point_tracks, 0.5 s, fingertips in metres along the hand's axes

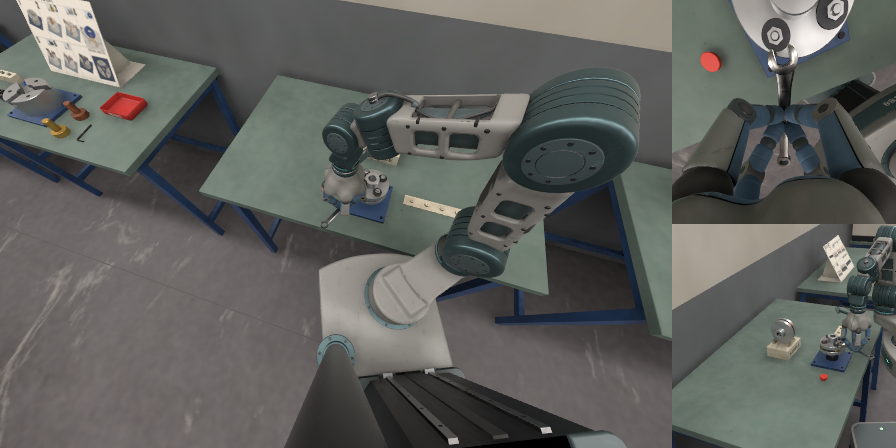R 21 -59 642, 0 42 91, 5 91 -42, 7, tips 0 -13 157, 14 0 157, 0 13 158, -12 0 158. Base. Camera 684, 0 -42 -91
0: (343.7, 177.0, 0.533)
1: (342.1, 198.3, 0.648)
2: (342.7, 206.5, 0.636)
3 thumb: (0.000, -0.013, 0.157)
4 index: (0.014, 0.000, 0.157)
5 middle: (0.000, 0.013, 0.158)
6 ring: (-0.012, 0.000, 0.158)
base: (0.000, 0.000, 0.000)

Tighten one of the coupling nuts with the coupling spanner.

0: (343.3, 172.3, 0.529)
1: (342.0, 195.5, 0.643)
2: (342.1, 201.6, 0.634)
3 thumb: (0.000, 0.017, 0.136)
4 index: (-0.028, 0.000, 0.121)
5 middle: (0.000, -0.030, 0.120)
6 ring: (0.030, 0.000, 0.120)
base: (0.000, 0.000, 0.001)
